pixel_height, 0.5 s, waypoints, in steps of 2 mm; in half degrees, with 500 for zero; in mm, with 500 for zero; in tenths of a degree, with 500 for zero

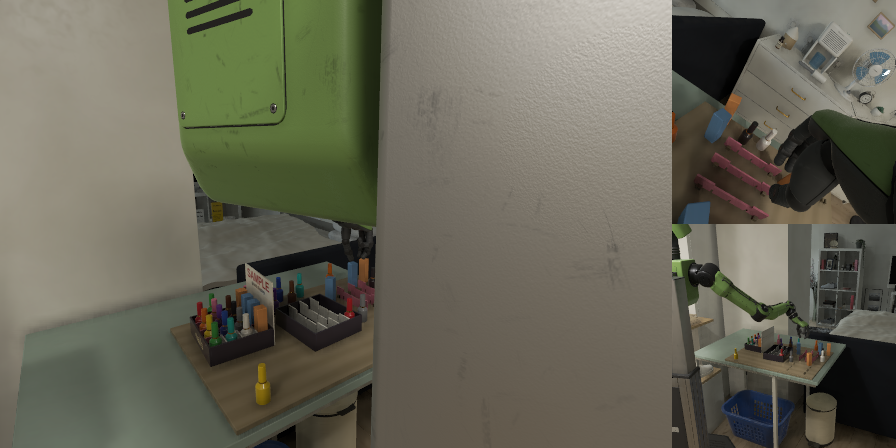R 60 319 1007, 4 100 -1, 80 -3 60, 23, tips 15 28 124, 24 65 126, 6 65 125, -10 40 66. Base. Camera 1310, 0 22 98, 100 0 0

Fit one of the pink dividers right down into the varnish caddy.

R355283450500500500501t500500500i500500500m500499500r500500500 B500500500
